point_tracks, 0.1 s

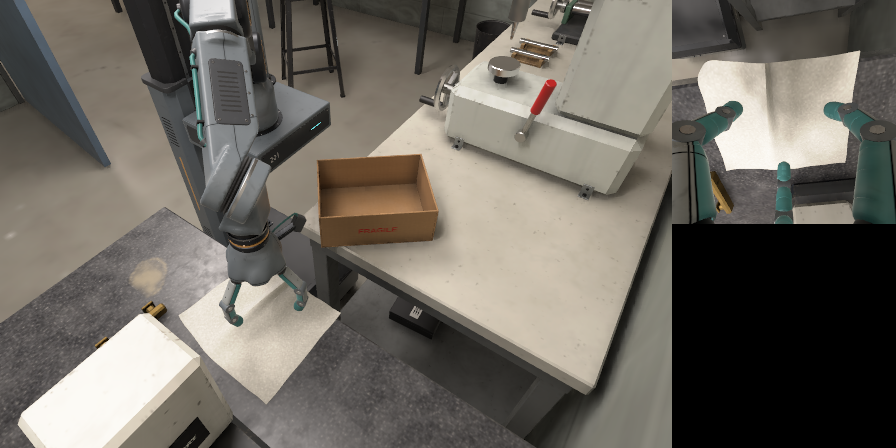R -120 124 732, 3 69 72, 26 69 -67, 101, tips 0 -60 147, 50 29 146, -50 29 147. Camera 771, -3 -68 -73
0: (252.5, 250.3, 0.645)
1: (259.5, 268.8, 0.773)
2: (270.2, 326.4, 0.691)
3: (0.000, -0.060, 0.147)
4: (0.050, 0.029, 0.146)
5: (-0.050, 0.029, 0.147)

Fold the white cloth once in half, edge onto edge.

0: (249.4, 265.8, 0.656)
1: (254.1, 280.1, 0.784)
2: (272.3, 337.9, 0.705)
3: (0.000, -0.061, 0.147)
4: (0.052, 0.029, 0.146)
5: (-0.051, 0.030, 0.146)
